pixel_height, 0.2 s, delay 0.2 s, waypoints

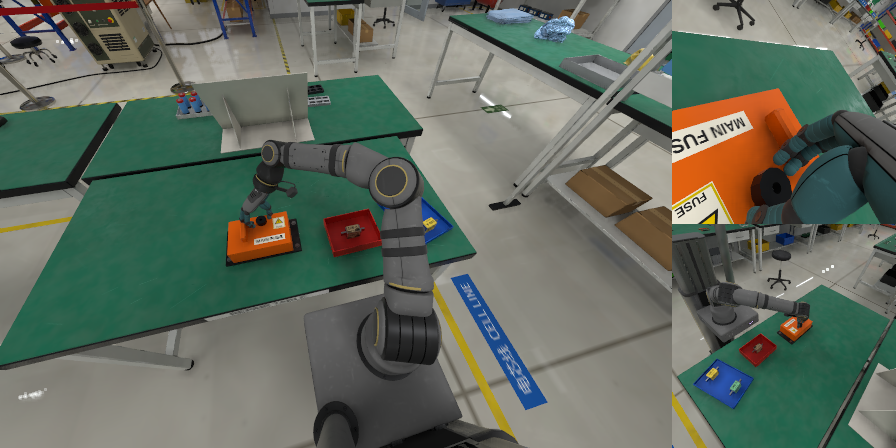R -228 543 403, 0 100 2, -84 1 -55, 39, tips 13 13 105, 18 65 106, 4 65 105. Base. Head -14 54. Camera 623, 0 81 58, 100 0 0

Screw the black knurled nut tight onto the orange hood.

R260220077499460500471t500510500i500487500m500488500 B500501500 E500500
